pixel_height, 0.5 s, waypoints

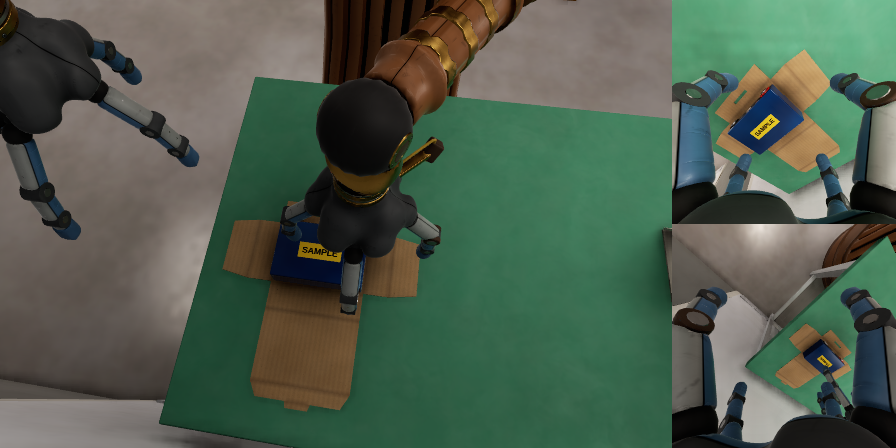R -301 444 289, 0 100 0, 99 0 -16, 195, tips 0 -110 179, 109 0 179, 0 109 179, -109 0 179. L 12 596 216, 0 100 0, 99 0 -15, 169, tips 0 94 179, 94 0 179, 0 -95 179, -94 0 179. Base. Camera 708, -3 93 38, 100 3 0

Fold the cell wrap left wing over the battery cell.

R100144264500500500500 L431251102500500499499t500500500i500500500m500500500r500500501 B500500500
